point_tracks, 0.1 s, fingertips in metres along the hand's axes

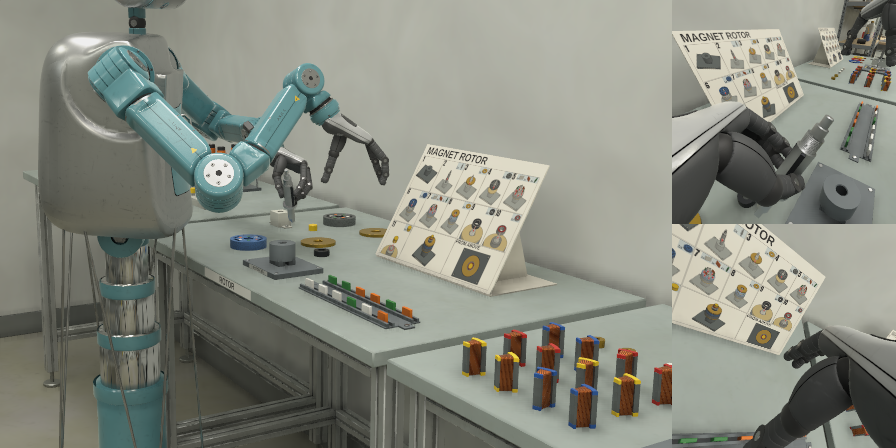R 37 -96 2029, -1 98 20, 100 0 2, 96, tips 15 -12 123, 21 106 124, 4 106 125. L -110 -74 2314, -8 84 -54, -99 -1 13, 18, tips 15 -31 124, 21 -63 125, 3 -63 126. Base. Camera 551, 1 -98 -20
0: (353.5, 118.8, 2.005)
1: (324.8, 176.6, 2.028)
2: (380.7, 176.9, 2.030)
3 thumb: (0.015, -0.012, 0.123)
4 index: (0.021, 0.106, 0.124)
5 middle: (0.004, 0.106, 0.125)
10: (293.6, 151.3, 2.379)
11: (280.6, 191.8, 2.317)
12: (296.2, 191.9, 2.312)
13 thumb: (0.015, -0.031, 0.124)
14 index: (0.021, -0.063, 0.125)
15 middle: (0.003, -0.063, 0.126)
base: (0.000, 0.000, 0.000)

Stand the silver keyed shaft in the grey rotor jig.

0: (353.5, 118.9, 2.005)
1: (324.8, 176.7, 2.027)
2: (380.7, 177.0, 2.030)
10: (294.0, 157.9, 2.354)
11: (281.1, 193.8, 2.277)
12: (290.8, 194.0, 2.273)
13 thumb: (0.017, -0.057, 0.113)
14 index: (0.020, -0.046, 0.119)
15 middle: (0.005, -0.053, 0.121)
